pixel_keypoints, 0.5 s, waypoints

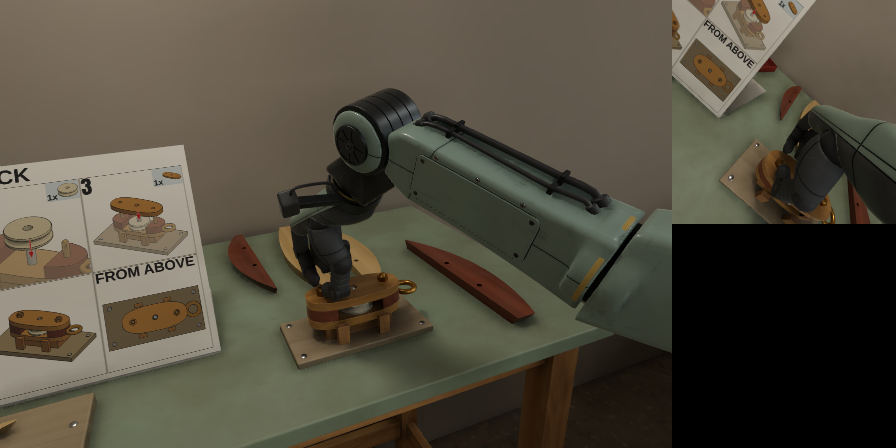R -18 92 617, 7 93 36, -46 -29 84, 9, tips 20 35 129, 24 75 130, 8 52 90, -13 49 80. Base. Camera 378, -6 -93 -36

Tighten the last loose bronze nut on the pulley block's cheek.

R479480483490608488481597482t502502499i500501500m499500500r500500500 B500500500
